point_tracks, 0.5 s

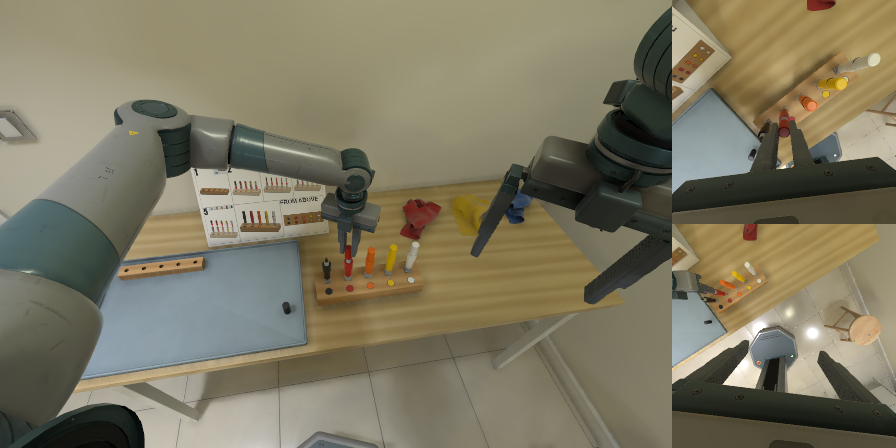R 260 57 387, 0 67 74, 86 38 -34, 128. L 34 67 776, 0 67 75, 93 27 -24, 20. Base. Camera 815, 0 -67 -75
0: (591.0, 199.9, 0.297)
1: (474.7, 243.5, 0.412)
2: (597.7, 292.1, 0.361)
10: (349.2, 217.6, 0.687)
11: (354.8, 250.6, 0.771)
12: (340.7, 246.3, 0.781)
base: (0.000, 0.000, 0.000)

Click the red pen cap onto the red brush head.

0: (590.9, 199.8, 0.298)
1: (474.7, 243.4, 0.412)
2: (597.7, 292.0, 0.361)
10: (348.9, 217.9, 0.688)
11: (351.0, 249.8, 0.775)
12: (343.9, 247.6, 0.780)
